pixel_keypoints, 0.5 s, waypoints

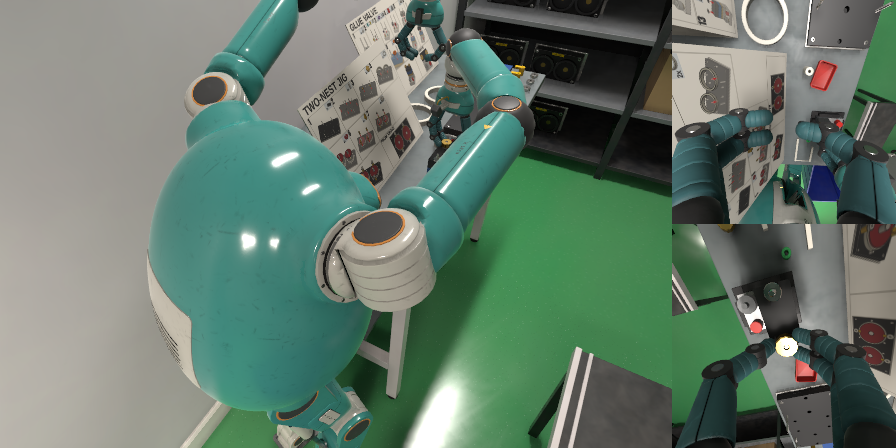R 273 -201 1095, 3 71 71, -73 -46 50, 17, tips 0 -17 145, 12 17 146, -12 17 146. L 212 -414 1133, 3 72 69, 85 35 -39, 22, tips 0 20 129, 12 -19 130, -12 -19 130. Base. Camera 1619, -4 -71 -70

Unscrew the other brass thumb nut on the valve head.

R618309502613373512607377491t500511496i500490497m500491497 L588180500592258499574252501t500500500i500500500m500500500 B500500500
